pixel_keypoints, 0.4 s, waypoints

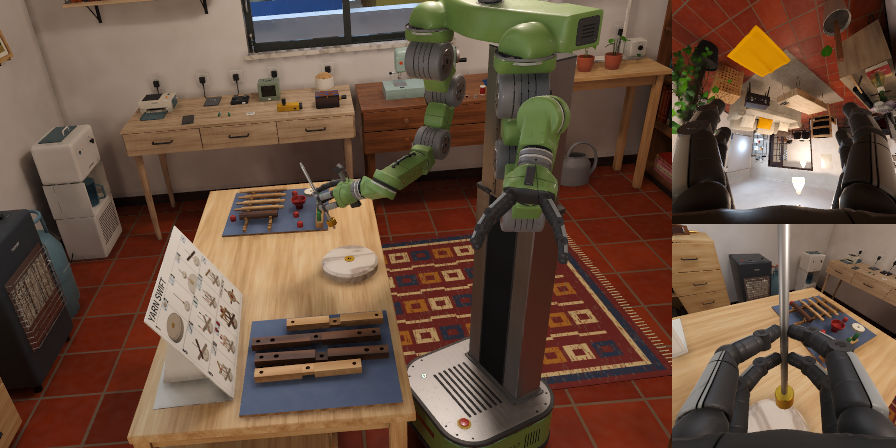R -50 -82 1773, -74 11 66, 50 -57 65, 4, tips 18 -9 146, 18 11 146, -18 10 146, -18 -10 146. L 323 41 1017, -25 95 -21, 91 15 -39, 126, tips 18 74 147, 18 -74 147, -18 -74 147, -18 74 147. Base. Camera 1032, -7 -87 -50

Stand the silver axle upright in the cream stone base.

R544488493508482483510479480t500517491i500478490m500480490r500520490 L692439500724544500639523500 B500500500
